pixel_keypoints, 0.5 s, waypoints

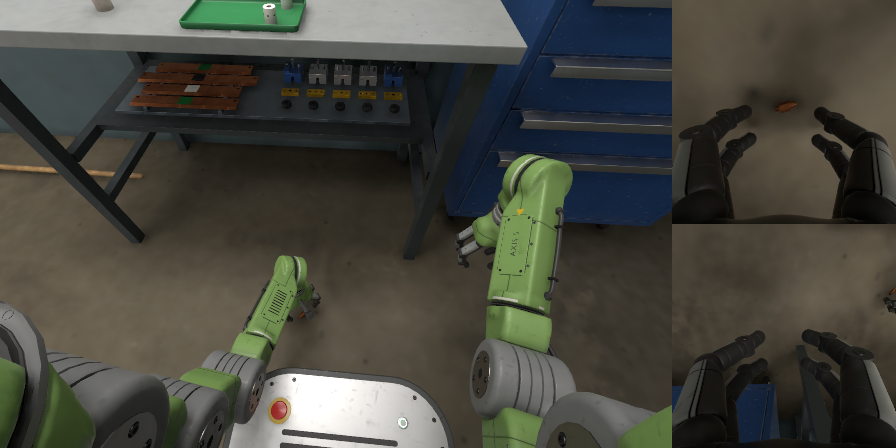R 324 76 706, 0 57 82, -100 -6 4, 40, tips 18 -28 147, 18 28 147, -18 28 146, -18 -28 146. L -116 265 984, 0 57 82, -85 43 -31, 69, tips 18 41 147, 18 -44 147, -18 -42 147, -18 43 146. Base. Head 5 55. Camera 998, 0 -57 -82

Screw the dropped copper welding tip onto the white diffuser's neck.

R662504500t500500500i500500500m500500500r500500500 L457602502453636500469613504t500490500i500510500m500509500r500491500 B500500500 E500500
